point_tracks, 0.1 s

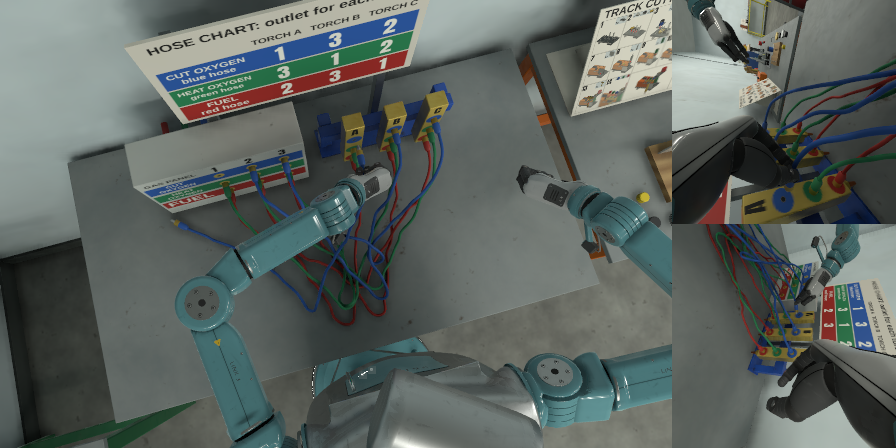R 422 -107 1061, 14 -47 87, -97 -23 3, 10, tips 15 29 125, 15 65 125, 6 44 74. L 66 -120 1112, -17 -43 89, -96 26 -5, 0, tips 15 -36 126, 16 -53 126, 6 -45 63. Base. Camera 1274, 0 -19 -98
0: (546.4, 196.7, 0.957)
1: (540.4, 174.5, 1.061)
2: (526.5, 171.3, 1.062)
3: (0.015, 0.029, 0.125)
4: (0.015, 0.065, 0.125)
5: (0.006, 0.044, 0.074)
10: (377.5, 189.0, 1.006)
11: (360.2, 170.5, 1.112)
12: (368.8, 168.2, 1.113)
13: (0.015, -0.036, 0.126)
14: (0.016, -0.053, 0.126)
15: (0.006, -0.045, 0.063)
base: (0.000, 0.000, 0.000)

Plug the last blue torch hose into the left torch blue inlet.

0: (546.3, 196.6, 0.957)
1: (540.4, 174.4, 1.061)
2: (526.4, 171.2, 1.062)
4: (0.015, 0.064, 0.125)
10: (375.5, 185.2, 0.999)
11: (358.1, 167.0, 1.105)
12: (367.0, 164.6, 1.106)
13: (0.019, -0.073, 0.108)
14: (0.024, -0.019, 0.108)
